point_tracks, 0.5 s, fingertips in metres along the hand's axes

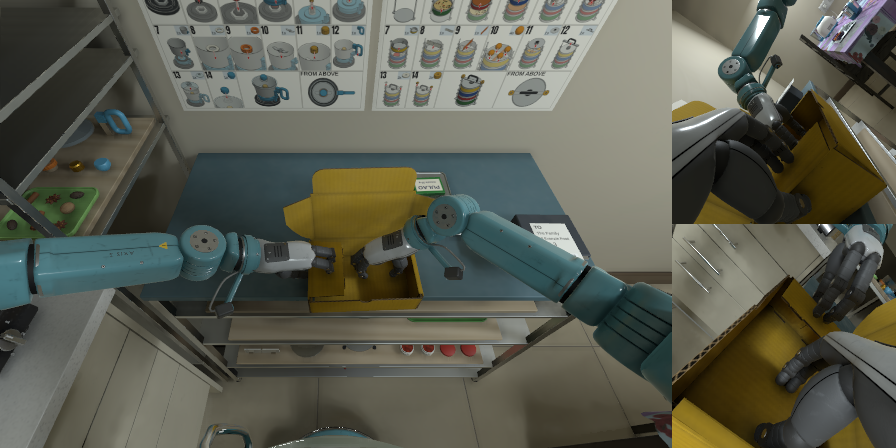R 91 104 685, 0 56 83, -100 -2 1, 46, tips 15 16 124, 21 76 125, 4 78 125. L -41 92 629, 38 35 86, -91 33 26, 37, tips 15 -21 125, 21 -73 126, 4 -72 125. Base. Head 0 52. Camera 621, 0 -62 -79
0: (384.7, 243.0, 0.586)
1: (392.9, 271.8, 0.685)
2: (362.0, 271.0, 0.686)
3 thumb: (0.015, 0.016, 0.124)
4 index: (0.021, 0.076, 0.125)
5 middle: (0.004, 0.078, 0.125)
10: (283.0, 253.3, 0.526)
11: (301.8, 273.8, 0.636)
12: (327.3, 265.4, 0.622)
13 thumb: (0.015, -0.021, 0.125)
14 index: (0.021, -0.073, 0.126)
15 middle: (0.004, -0.072, 0.125)
base: (0.000, 0.000, 0.000)
head: (0.000, 0.908)

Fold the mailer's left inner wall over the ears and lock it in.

0: (383.9, 245.9, 0.594)
1: (394.5, 273.9, 0.692)
2: (361.2, 273.3, 0.694)
3 thumb: (0.015, 0.015, 0.124)
4 index: (0.021, 0.086, 0.126)
5 middle: (0.004, 0.079, 0.125)
10: (297.8, 250.6, 0.527)
11: (302.1, 273.1, 0.637)
12: (328.6, 267.5, 0.632)
13 thumb: (0.015, -0.022, 0.124)
14 index: (0.022, -0.073, 0.126)
head: (0.002, 0.908)
